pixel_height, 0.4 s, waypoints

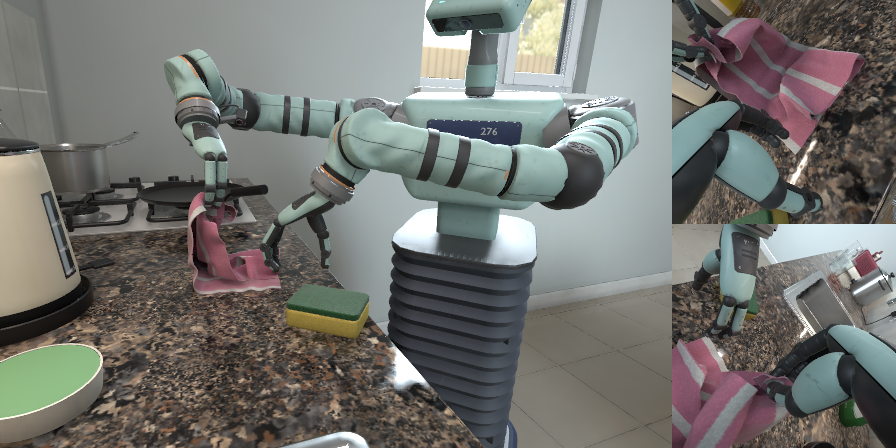R -181 134 581, -5 100 -4, 45 -2 -89, 0, tips 14 36 102, 17 49 104, 4 48 104. L -49 223 562, 6 100 -1, 100 -6 -2, 60, tips 13 -3 105, 18 -76 106, 4 -76 105. Camera 266, 1 28 96, 100 -2 0

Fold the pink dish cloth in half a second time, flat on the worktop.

R210198133500500500501t500508497i500492497m500498499 L291267032501495499501t500501500i500500500m500500500
